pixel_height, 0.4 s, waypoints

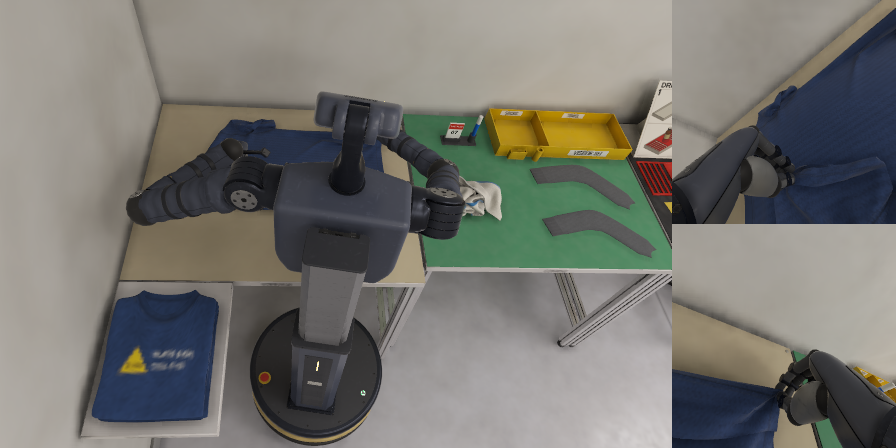R 281 1293 1309, 8 98 19, 39 -21 90, 0, tips 13 45 121, 21 57 125, 4 55 123, -12 53 121, -28 55 109. L -213 1271 1099, 0 100 2, 4 2 -100, 0, tips 14 -37 126, 21 -50 126, 4 -50 127, -13 -47 122, -28 -49 109. Base. Camera 1338, 7 82 56, 100 -9 0

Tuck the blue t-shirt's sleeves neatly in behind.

R379134045t503505498i499493497m500500500r500500500l500500500 L241156077513500501500t503478492i498512495m501508496r500499500l500499500 B500500500
